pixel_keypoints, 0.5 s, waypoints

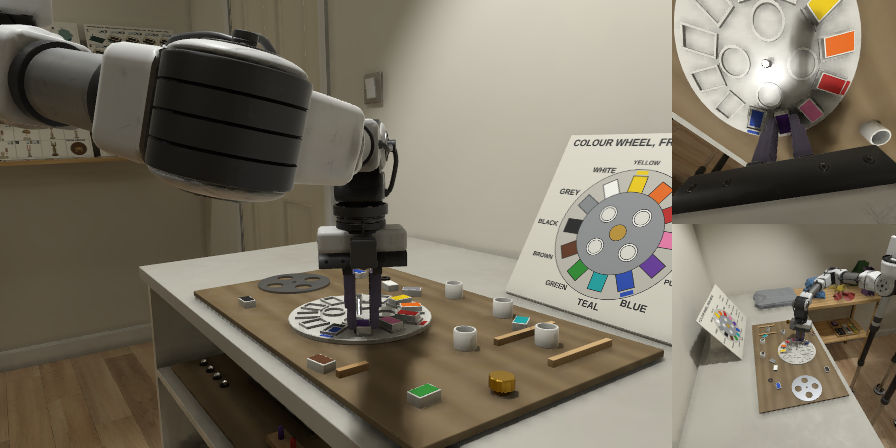R 35 124 727, 3 99 15, 100 -3 2, 18. Base. Camera 273, -3 -99 -15

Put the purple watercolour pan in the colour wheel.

R524506499506642499546639499 B500500500
